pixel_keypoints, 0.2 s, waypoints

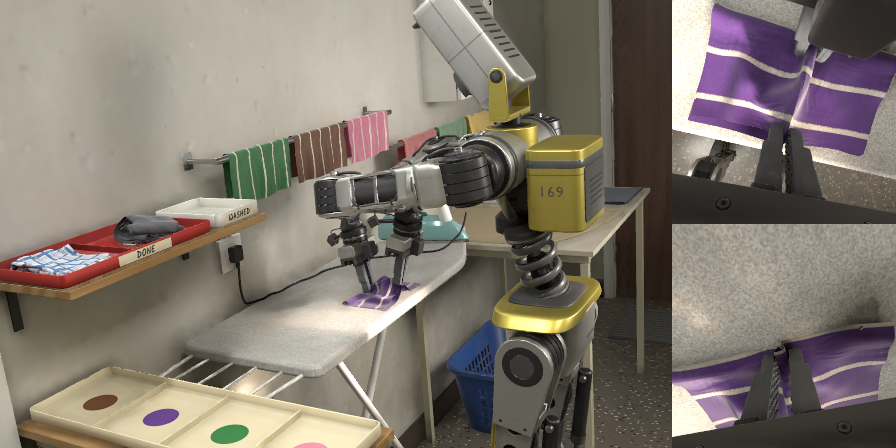R 83 159 1934, 27 95 12, 53 -26 81, 11. L 154 134 1869, -11 93 35, 51 -25 83, 5. Base. Camera 1513, -10 -97 -24

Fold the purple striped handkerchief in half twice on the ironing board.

R519527500529596501534592498 L568512500565576502558583498 B500500500
